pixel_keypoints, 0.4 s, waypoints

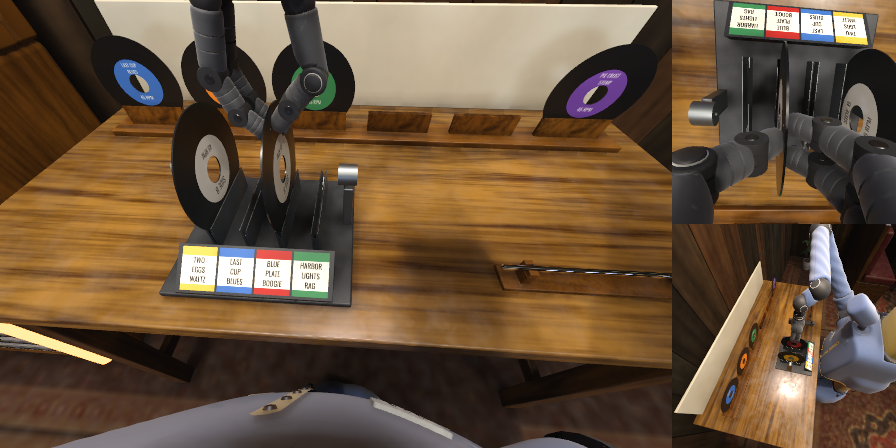R -75 -125 296, -6 64 77, -100 -9 -1, 0, tips 0 -10 175, 15 9 177, -15 9 177. Base. Head 8 50. Camera 1116, 0 -64 -77

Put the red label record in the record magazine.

R416139517444345512427342512t500501500i500499500m500499500
